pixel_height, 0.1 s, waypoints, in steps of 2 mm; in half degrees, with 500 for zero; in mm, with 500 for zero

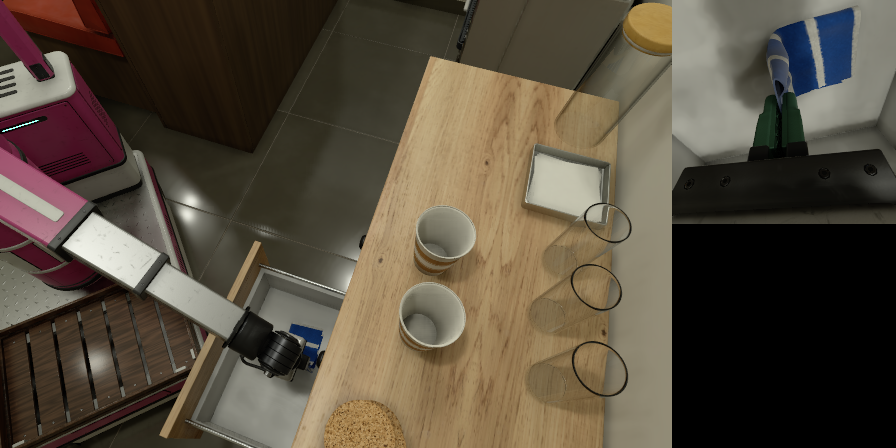R -102 1033 174, 4 99 11, 34 -12 93, 3. Camera 1467, 0 89 46, 100 0 0

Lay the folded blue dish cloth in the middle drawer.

R286380195506500498498
